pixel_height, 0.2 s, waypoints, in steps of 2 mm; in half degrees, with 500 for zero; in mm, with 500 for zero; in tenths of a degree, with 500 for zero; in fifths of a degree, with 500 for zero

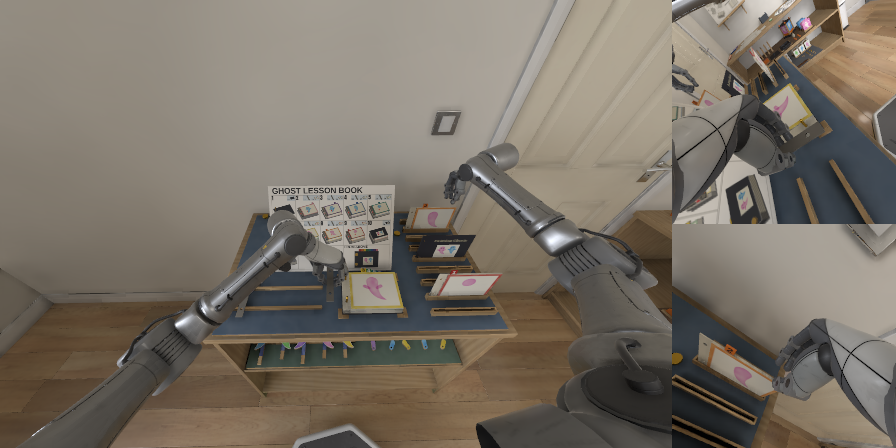R 433 488 694, 0 100 -1, -2 1 100, 18, tips 16 34 134, 25 68 136, 6 68 136, -11 69 132. L -18 580 392, 0 100 0, -100 0 -2, 17, tips 16 -34 134, 26 -67 135, 6 -67 136, -11 -47 60. Base. Head -12 41. Camera 1465, 0 67 75, 100 0 0

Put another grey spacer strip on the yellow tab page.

R450197488t499500500i500500500m500500500r500500500 L336280442500500500485t499492498i499505498m500505498r500500500 B500500500
